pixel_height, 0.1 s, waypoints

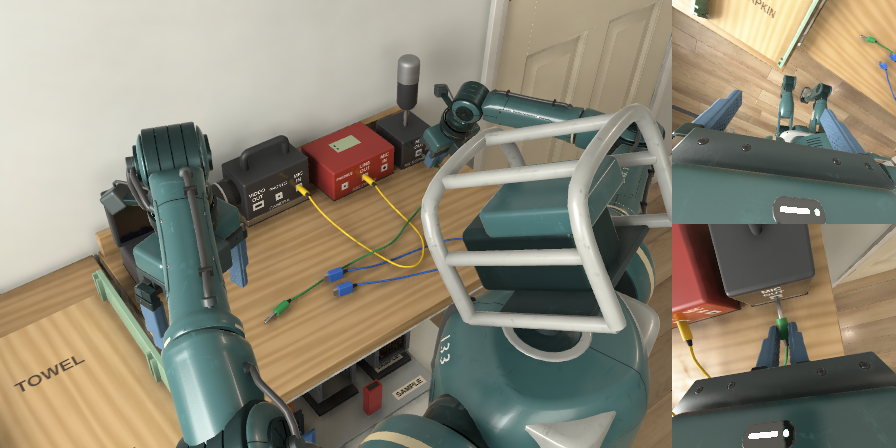R 194 949 1272, -23 91 36, 83 -1 55, 13. L -160 628 571, 0 100 0, 60 0 80, 110. Base. Camera 988, -1 66 75, 100 1 0

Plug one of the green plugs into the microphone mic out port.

R433159039500500500487 L201305360 B499500500
